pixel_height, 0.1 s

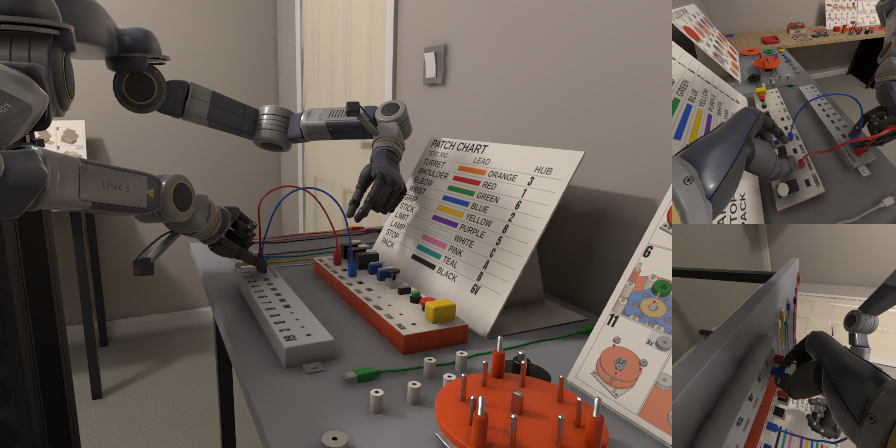R -136 260 847, 73 62 29, -36 -1 93, 0, tips 14 37 124, 16 59 125, 7 45 62, -10 43 56, -22 42 51. L 37 189 919, -54 82 -20, -35 0 94, 11, tips 15 -29 124, 16 -65 125, 6 -43 74, -10 -41 66, -21 -39 59. Base. Camera 316, 0 22 98, 100 0 0

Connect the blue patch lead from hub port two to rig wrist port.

R260267045499501501501t505528487i505472487m500500500r500500500l500500501 L356213126t500501500i500501500m500500500r500500500l500500500 B500500500
